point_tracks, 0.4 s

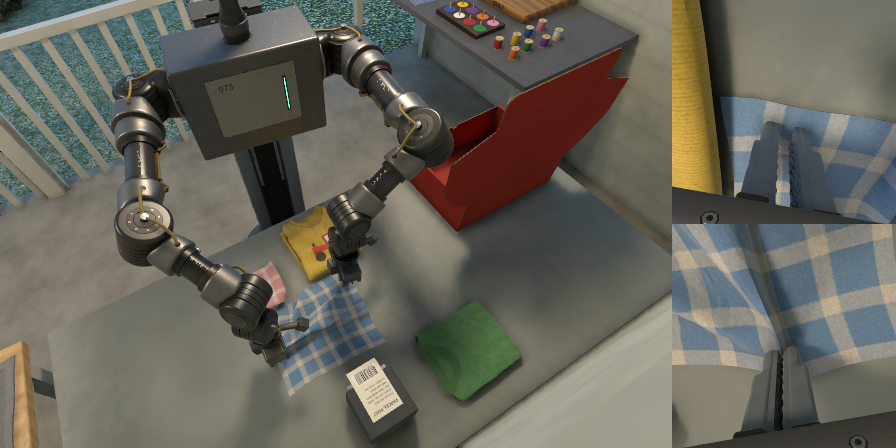R -136 310 971, 13 52 84, 42 74 -53, 2. L 21 157 1091, -2 61 80, 36 75 -56, 10. Base. Camera 1777, -5 -57 -82
0: (266.4, 334.3, 0.870)
1: (278.5, 343.9, 0.977)
2: (281.6, 352.1, 0.965)
10: (344.4, 256.0, 0.996)
11: (344.6, 283.7, 1.083)
12: (340.6, 274.8, 1.100)
base: (0.000, 0.000, 0.000)

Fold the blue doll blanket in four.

0: (266.5, 334.4, 0.870)
1: (278.7, 344.5, 0.976)
2: (281.5, 351.8, 0.965)
10: (344.5, 254.7, 0.989)
11: (345.0, 282.8, 1.076)
12: (340.6, 273.0, 1.095)
